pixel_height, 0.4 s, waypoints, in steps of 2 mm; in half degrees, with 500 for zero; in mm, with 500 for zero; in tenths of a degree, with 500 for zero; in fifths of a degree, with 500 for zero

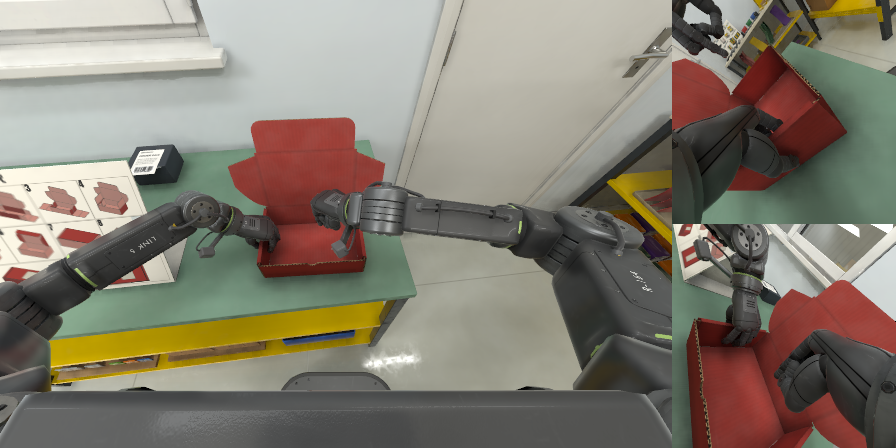R -32 450 325, -17 97 17, -69 -23 69, 0, tips 17 37 67, 14 40 104, 5 37 63, -8 34 56, -19 32 50. L -178 562 330, 0 100 9, -99 1 -14, 7, tips 14 -26 105, 24 -45 104, 3 -47 105, -10 -48 102, -23 -49 91. Base. Head 0 54. Camera 1362, 0 81 58, 100 0 0

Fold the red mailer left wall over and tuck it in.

Rt500500500i500500501m500500500r500500500l500500501 L266245400500500500516t500509499i500487500m500488500r500489500l500490501 B500500500 E500500
